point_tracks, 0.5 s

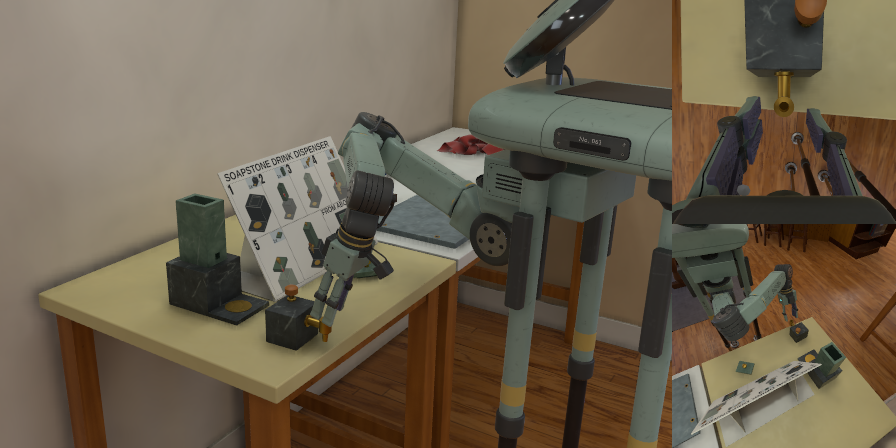R -8 155 1424, -27 84 46, 50 -29 81, 48. Base. Camera 718, 0 -94 -34
0: (348.6, 252.7, 1.369)
1: (321.5, 312.8, 1.397)
2: (340.0, 299.1, 1.452)
base: (0.000, 0.000, 0.000)

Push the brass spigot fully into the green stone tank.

0: (341.0, 270.8, 1.387)
1: (314.3, 329.7, 1.415)
2: (332.8, 315.6, 1.471)
